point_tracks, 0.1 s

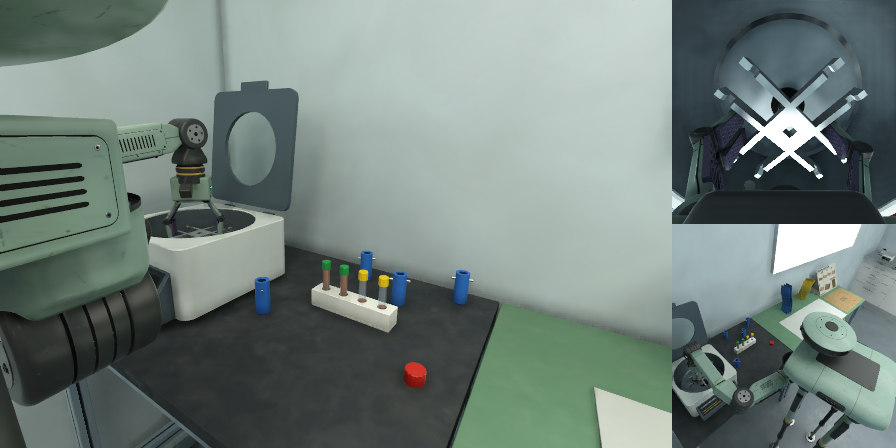R -347 29 829, -2 96 27, 98 -4 21, 97. Base. Camera 385, 2 -96 -27
0: (191.3, 186.9, 0.796)
1: (170.6, 235.6, 0.816)
2: (220.5, 233.5, 0.841)
base: (0.000, 0.000, 0.000)

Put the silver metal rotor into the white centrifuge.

0: (191.5, 189.8, 0.798)
1: (173.1, 238.3, 0.819)
2: (218.7, 236.2, 0.842)
